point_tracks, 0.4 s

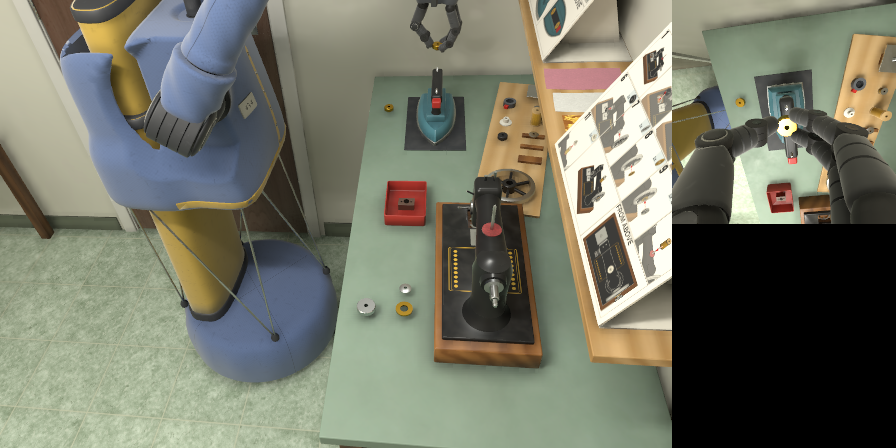R 275 -500 1611, 10 71 70, 95 15 -28, 13, tips 0 -18 174, 15 15 176, -15 20 177. Base. Camera 1801, -9 -71 -70
0: (436.3, -1.8, 1.526)
1: (429.2, 40.4, 1.615)
2: (441.3, 41.2, 1.606)
3: (0.000, -0.018, 0.174)
4: (0.015, 0.015, 0.176)
5: (-0.015, 0.020, 0.177)
base: (0.000, 0.000, 0.000)

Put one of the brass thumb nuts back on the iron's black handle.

0: (437.3, -1.1, 1.526)
1: (432.4, 41.3, 1.613)
2: (439.7, 41.7, 1.608)
3: (0.000, 0.003, 0.164)
4: (0.015, 0.002, 0.170)
5: (-0.015, -0.003, 0.167)
